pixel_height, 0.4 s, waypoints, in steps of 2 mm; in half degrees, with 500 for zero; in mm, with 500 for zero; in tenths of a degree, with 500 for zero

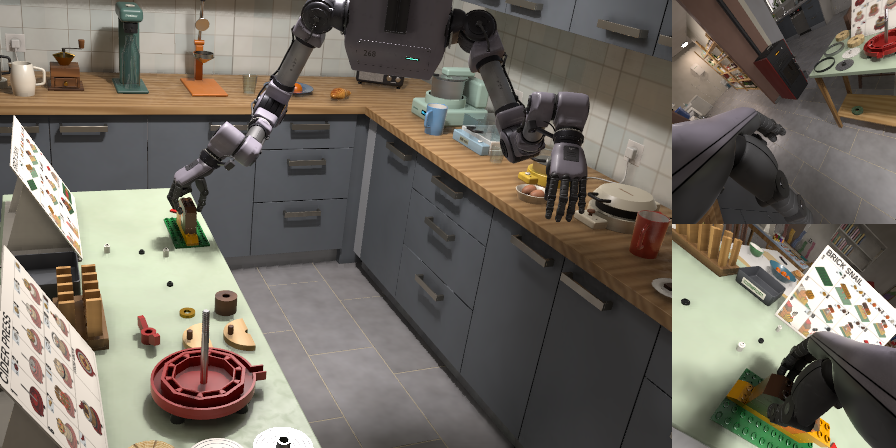R -328 794 1826, 0 100 0, -93 0 -37, 37, tips 14 18 124, 23 71 125, 5 70 125, -12 43 56, -28 40 52. L 538 551 1476, 0 100 0, 16 0 99, 96, tips 15 12 123, 26 -105 124, 5 -106 125, -16 -106 122, -40 -102 103. Base. Camera 1730, 4 40 92, 99 -10 0

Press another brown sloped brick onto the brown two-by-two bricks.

R188207468500500500512t501496500i500507501m500509501r500498509l500498507 L550204589 B500500500
